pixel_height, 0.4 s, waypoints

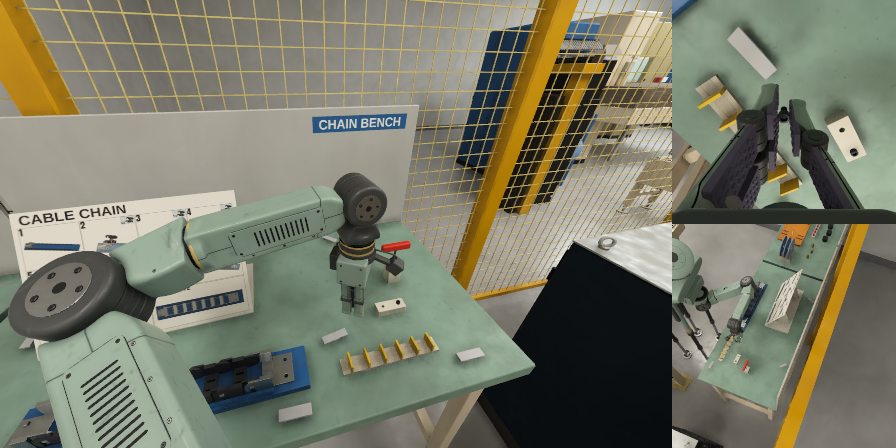R 38 414 353, 1 100 1, 29 -1 96, 8. Base. Head -20 31. Camera 502, 0 52 85, 100 0 0

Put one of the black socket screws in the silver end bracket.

R308335081499578501499 B500500500
